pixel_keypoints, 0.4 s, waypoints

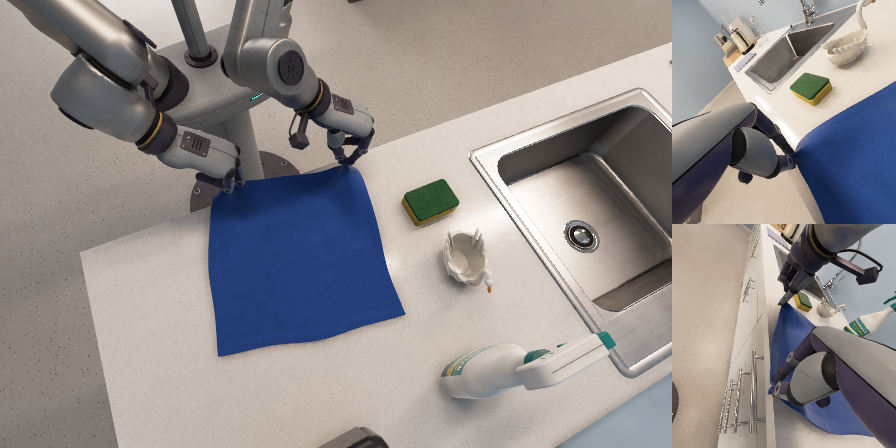R -206 -80 678, -6 41 91, 100 9 3, 0, tips 17 39 138, 23 55 138, 5 37 95, -11 27 75. L 21 -132 717, -5 42 91, -98 16 -13, 0, tips 18 -44 138, 23 -59 138, 5 -36 94, -11 -27 75. Camera 647, 6 -41 -91

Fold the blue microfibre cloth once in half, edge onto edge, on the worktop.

R370340503380403502393405503t504536484i498469482m500498494r500501496 L511303502501370502510368502t502468485i497530484m500502494r500500496
